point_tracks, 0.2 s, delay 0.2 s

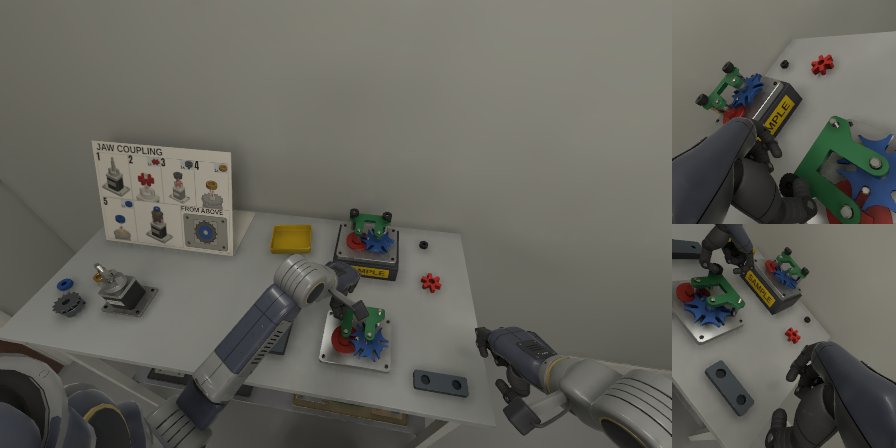R 270 256 508, 0 70 72, -18 -71 68, 21, tips 16 21 107, 17 72 108, 6 44 74, -10 40 66, -21 39 60. L 20 179 684, 1 71 71, -57 59 -58, 22, tips 31 -21 107, 17 -71 107, 6 -43 74, -10 -40 66, -21 -39 60. Base. Camera 686, 0 -70 -71
0: (520.8, 341.5, 0.421)
1: (495.8, 381.8, 0.493)
2: (482.8, 356.9, 0.522)
3: (0.016, 0.021, 0.107)
4: (0.017, 0.072, 0.108)
5: (0.006, 0.044, 0.074)
6: (-0.010, 0.040, 0.066)
7: (-0.021, 0.039, 0.060)
10: (344.2, 268.5, 0.599)
11: (338.5, 305.4, 0.672)
12: (348.2, 292.4, 0.696)
13: (0.031, -0.021, 0.107)
14: (0.017, -0.071, 0.107)
15: (0.006, -0.043, 0.074)
16: (-0.010, -0.040, 0.066)
17: (-0.021, -0.039, 0.060)
base: (0.000, 0.000, 0.000)

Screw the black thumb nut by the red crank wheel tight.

0: (516.4, 338.4, 0.424)
1: (492.5, 379.2, 0.496)
2: (479.7, 354.5, 0.525)
3: (0.016, 0.022, 0.107)
4: (0.016, 0.072, 0.108)
5: (0.006, 0.043, 0.074)
10: (339.6, 274.8, 0.590)
11: (334.3, 311.0, 0.664)
12: (343.8, 298.1, 0.687)
13: (0.013, -0.023, 0.105)
15: (0.006, -0.044, 0.074)
base: (0.001, 0.001, 0.003)
